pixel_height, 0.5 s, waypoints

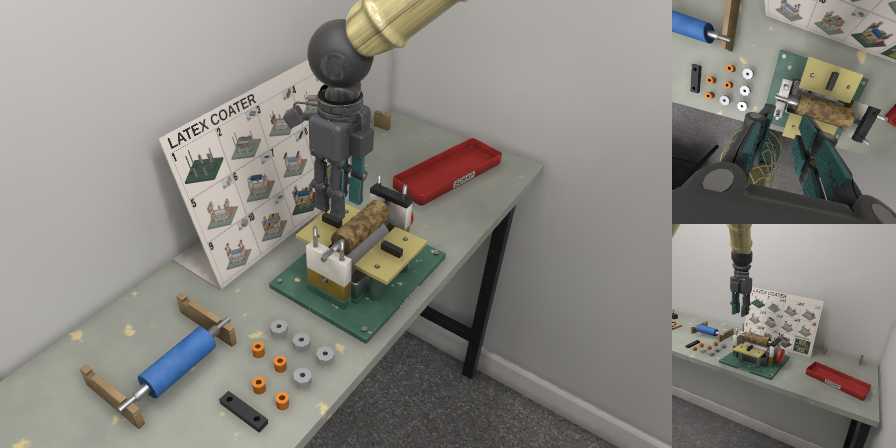R 4 553 744, -1 100 0, 60 1 80, 34. Base. Camera 792, 0 63 77, 100 0 0

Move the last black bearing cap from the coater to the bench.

R388153227501500499500 B500500500
